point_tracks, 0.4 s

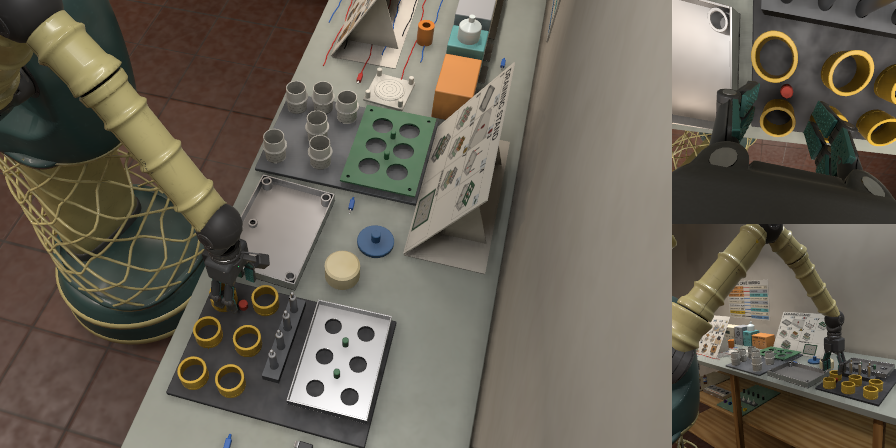R -214 138 1456, 1 58 82, -41 75 -52, 70. Camera 1354, -1 -58 -82
0: (226.3, 257.5, 1.358)
1: (244.3, 271.3, 1.480)
2: (223.5, 305.3, 1.432)

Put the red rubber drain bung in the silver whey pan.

0: (216.1, 258.0, 1.375)
1: (237.2, 273.0, 1.495)
2: (211.5, 304.4, 1.450)
